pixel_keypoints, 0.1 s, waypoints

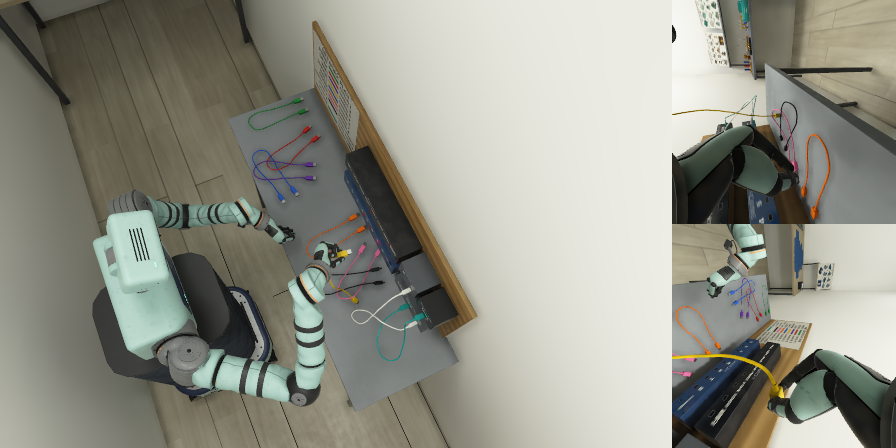R 11 83 1346, 66 6 75, -30 -89 33, 2, tips 13 30 104, 13 51 105, 6 38 52. L -151 29 1723, 59 -9 80, -52 -80 29, 0, tips 12 -33 104, 13 -47 105, 5 -36 62. Base. Camera 2576, 2 -35 -94

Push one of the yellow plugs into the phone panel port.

R471544476504543481502536479t503524489i505475488m500500500 L430517500453508500456515500t500500500i499500500m500500500 B500501500
